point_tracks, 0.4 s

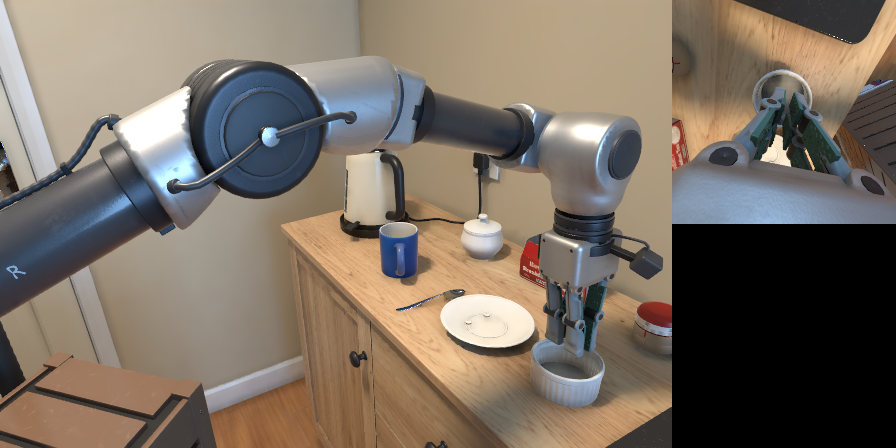R 310 144 602, 9 93 36, -90 23 -37, 9. Camera 479, -7 -92 -39
0: (578.7, 249.9, 0.559)
1: (577.1, 328.6, 0.607)
2: (561.6, 335.7, 0.597)

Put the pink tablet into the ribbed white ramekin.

0: (574.4, 273.9, 0.574)
1: (572.5, 349.2, 0.622)
2: (558.7, 355.8, 0.612)
